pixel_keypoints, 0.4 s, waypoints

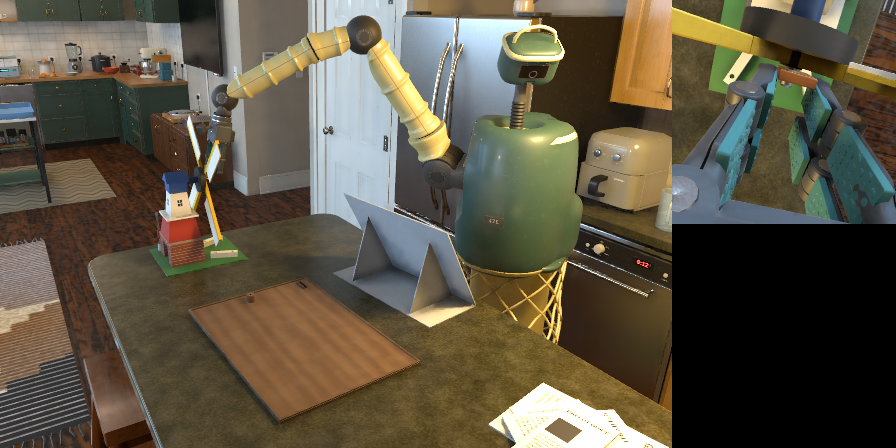R -406 -189 1871, -21 95 25, -49 -32 81, 21. Base. Camera 797, 0 -93 -36

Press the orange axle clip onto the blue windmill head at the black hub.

R385365501380418506378417497
